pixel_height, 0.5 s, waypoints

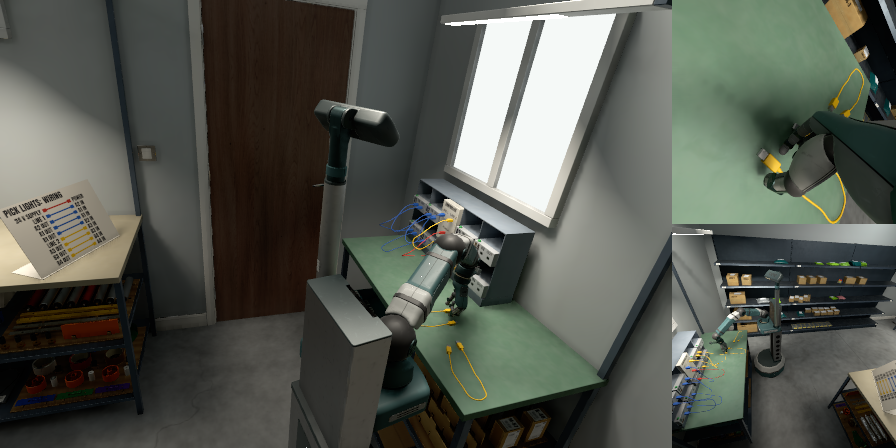R 553 894 1228, -26 88 41, 7 44 -90, 21, tips 15 21 125, 16 70 125, 6 43 73. Base. Camera 918, 4 41 91, 100 -10 0

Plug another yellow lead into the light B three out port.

R454299078500502500501t500500500i500502501m500500500 B500500500
